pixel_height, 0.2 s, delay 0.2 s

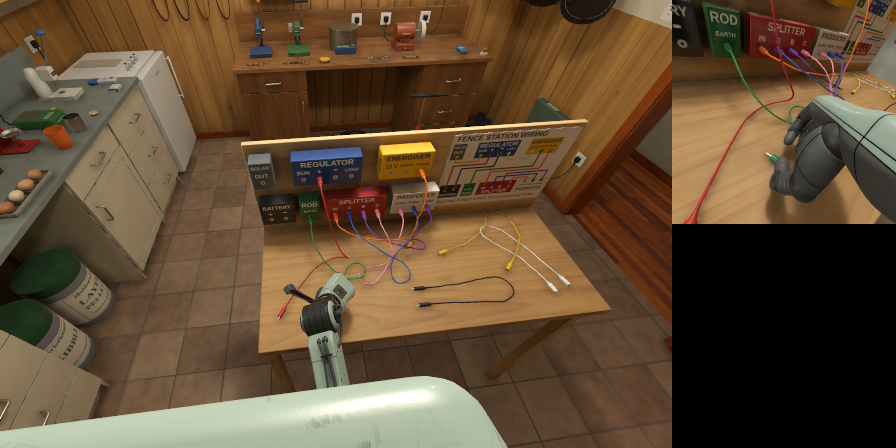R -31 818 447, -28 92 27, 65 -3 76, 12, tips 22 34 129, 23 78 131, 8 53 89, -14 49 79. Base. Head 83 48. Camera 847, 0 74 67, 100 0 0

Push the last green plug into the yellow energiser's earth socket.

R324296026500527503499t500500500i500500500m500500499r500500499
